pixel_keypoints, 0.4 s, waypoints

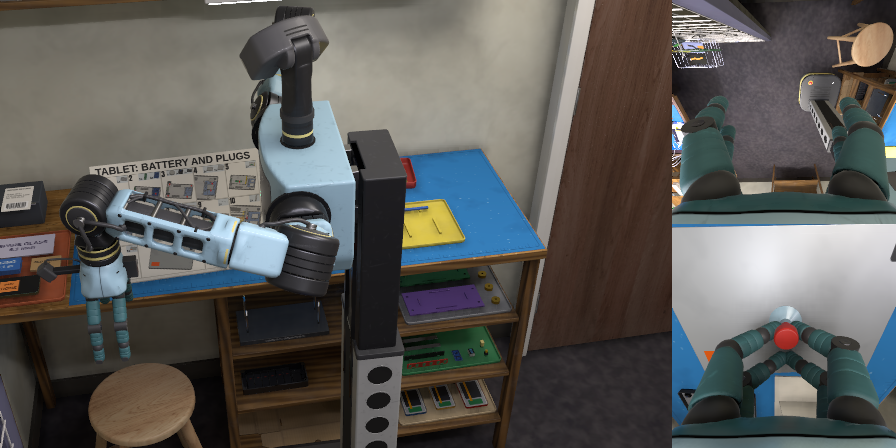R -101 -57 2327, -1 81 58, 28 56 -78, 5, tips 19 -9 130, 19 13 130, -19 7 127, -19 -3 127. L -341 153 1296, -1 81 59, -16 -58 80, 112, tips 19 66 131, 19 -66 131, -19 -66 131, -19 66 131. Base. Camera 2227, 1 -81 -59

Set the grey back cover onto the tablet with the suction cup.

R449388531449440528452444532t500521489i500464475m500474482r500526481 L267556500 B500500500
